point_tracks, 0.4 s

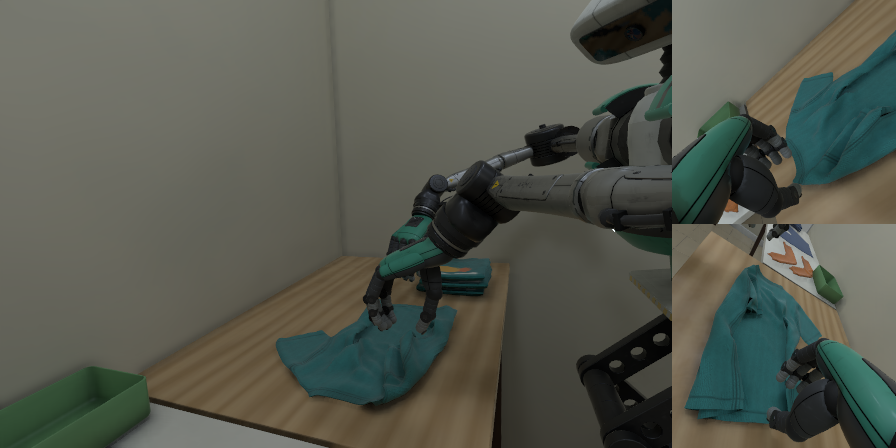R 185 115 967, 1 100 10, -70 8 -71, 31, tips 14 24 124, 21 70 125, 4 70 125, -13 70 122, -28 72 109. L 100 139 598, -1 98 19, 86 11 -49, 32, tips 15 -23 124, 21 -70 125, 4 -70 125, -13 -70 122, -28 -72 110. Base. Camera 1160, -6 -99 -15
0: (414.7, 221.3, 0.955)
1: (420.5, 270.7, 0.985)
2: (408.1, 274.4, 0.949)
3: (0.014, 0.024, 0.124)
4: (0.021, 0.070, 0.125)
5: (0.004, 0.070, 0.125)
6: (-0.013, 0.070, 0.122)
7: (-0.028, 0.072, 0.109)
10: (408.5, 238.4, 0.575)
11: (421.7, 323.4, 0.586)
12: (387.8, 315.4, 0.611)
13: (0.015, -0.023, 0.124)
14: (0.021, -0.070, 0.125)
15: (0.004, -0.070, 0.125)
16: (-0.013, -0.070, 0.122)
17: (-0.028, -0.072, 0.110)
base: (0.000, 0.000, 0.000)

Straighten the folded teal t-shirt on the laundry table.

0: (405.8, 223.4, 0.933)
1: (411.5, 273.9, 0.964)
2: (399.0, 277.8, 0.926)
3: (0.015, 0.024, 0.124)
6: (-0.013, 0.070, 0.121)
10: (408.1, 238.5, 0.574)
11: (421.6, 323.7, 0.585)
12: (387.5, 315.7, 0.610)
16: (-0.013, -0.071, 0.122)
base: (-0.009, -0.014, -0.032)
